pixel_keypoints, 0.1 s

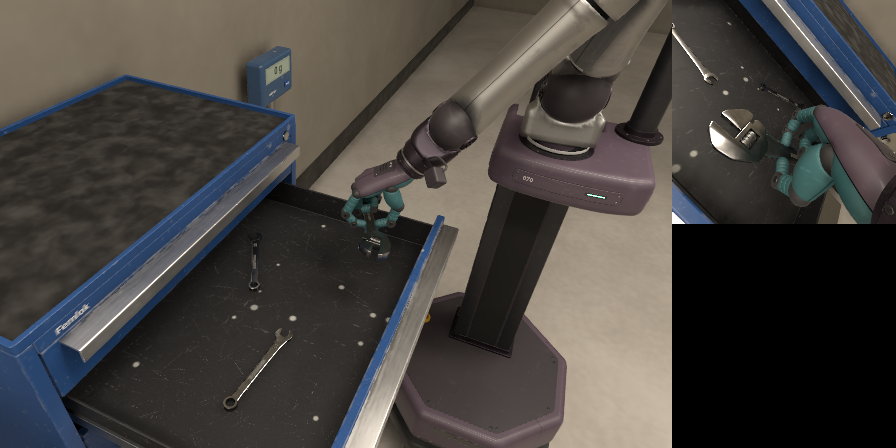R 62 6 880, -5 79 61, -99 -11 7, 5, tips 17 33 107, 22 61 107, 6 45 63, -10 42 56, -22 42 51. Camera 659, 5 -79 -61

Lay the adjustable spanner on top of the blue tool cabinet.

R529376463529468466518465466t504519489i499484491m500500500r500499501l500500500
